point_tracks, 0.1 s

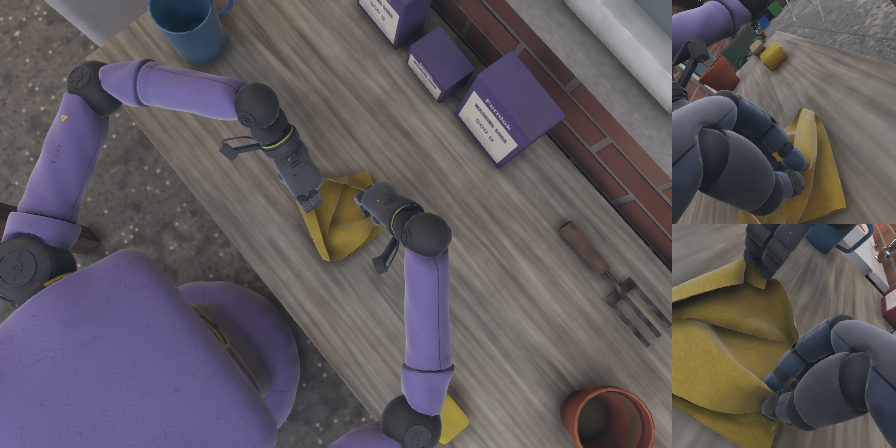R 69 -21 1016, 2 17 99, -58 -80 15, 0, tips 17 32 107, 26 46 108, 7 46 108. L -57 -51 995, 12 27 96, -59 -75 29, 0, tips 17 -33 105, 26 -46 106, 7 -46 106. Camera 1041, -1 -13 -99
0: (375.9, 197.4, 0.898)
1: (375.9, 215.7, 1.014)
2: (369.5, 207.0, 1.017)
3: (0.017, 0.032, 0.107)
4: (0.026, 0.046, 0.108)
5: (0.007, 0.046, 0.108)
10: (290.0, 170.3, 0.880)
11: (299.9, 190.4, 0.998)
12: (306.3, 198.6, 0.992)
13: (0.017, -0.033, 0.105)
14: (0.026, -0.046, 0.106)
15: (0.007, -0.046, 0.106)

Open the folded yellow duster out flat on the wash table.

0: (374.2, 196.0, 0.889)
1: (374.3, 214.6, 1.006)
2: (367.9, 205.8, 1.009)
3: (0.018, 0.045, 0.103)
4: (0.026, 0.039, 0.104)
5: (0.007, 0.041, 0.105)
10: (290.0, 170.5, 0.881)
11: (299.9, 190.5, 0.998)
12: (306.3, 198.7, 0.993)
13: (0.017, -0.038, 0.103)
14: (0.026, -0.041, 0.104)
15: (0.007, -0.044, 0.105)
